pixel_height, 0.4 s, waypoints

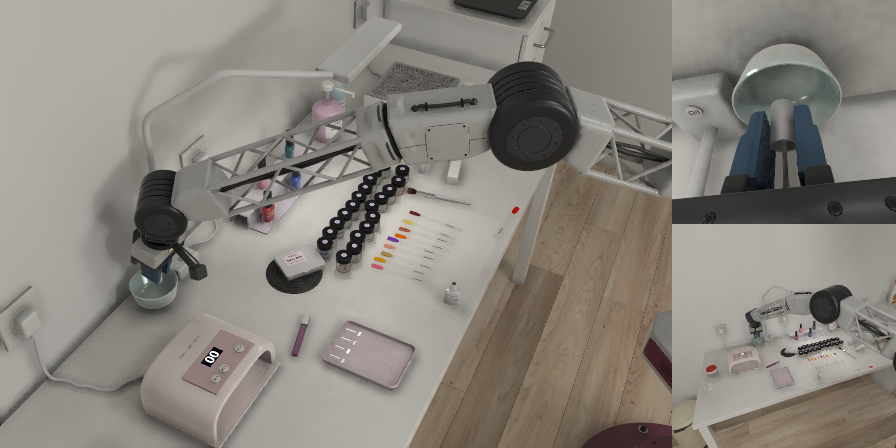R -324 1024 1012, -23 97 12, -45 0 -90, 19. Camera 1107, 1 66 75, 100 -2 0

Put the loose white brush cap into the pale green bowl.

R154283039500500501492
